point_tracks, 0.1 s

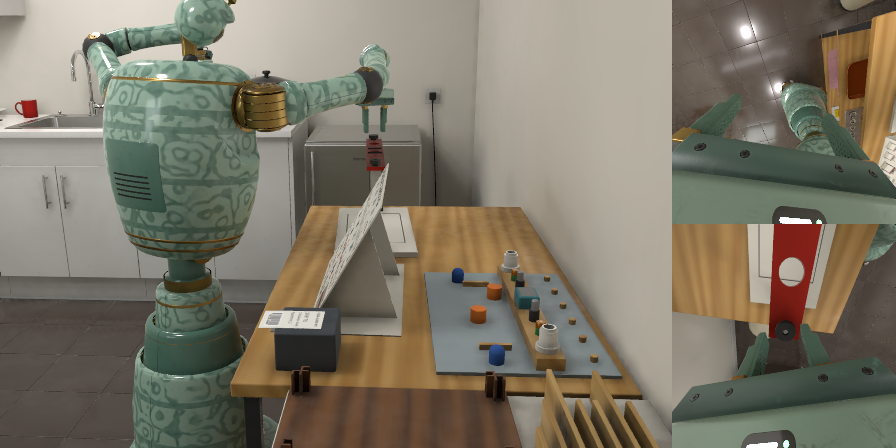R 119 -296 2150, 1 96 29, -96 10 -28, 44. L -439 -398 2211, 2 96 28, 84 14 -52, 110. Base. Camera 609, -2 -96 -28
0: (373.7, 88.2, 2.115)
1: (383.1, 126.9, 2.159)
2: (363.7, 128.0, 2.141)
10: (194.2, 59.3, 2.178)
11: (212.4, 98.8, 2.178)
12: (182.2, 97.1, 2.245)
base: (0.000, 0.000, 0.000)

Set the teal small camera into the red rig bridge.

0: (377.3, 82.5, 2.093)
1: (388.7, 121.5, 2.138)
2: (366.4, 123.2, 2.114)
10: (194.1, 59.4, 2.178)
11: (212.3, 98.9, 2.178)
12: (182.2, 97.1, 2.245)
